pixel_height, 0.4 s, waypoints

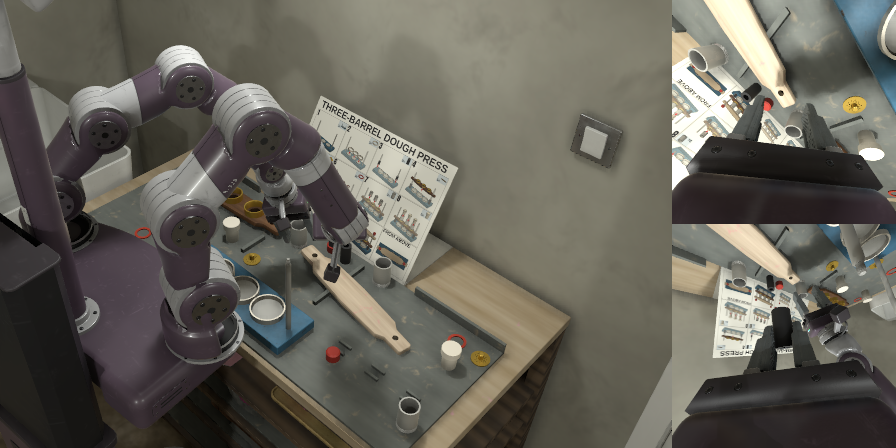R 37 944 1083, -4 71 70, -100 0 -5, 25. L -36 1099 1244, 29 95 13, -95 28 13, 53. Base. Camera 1226, 3 65 76, 100 -4 0

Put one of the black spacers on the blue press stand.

R311229295500476500495 L311231127517529492495 B500500500
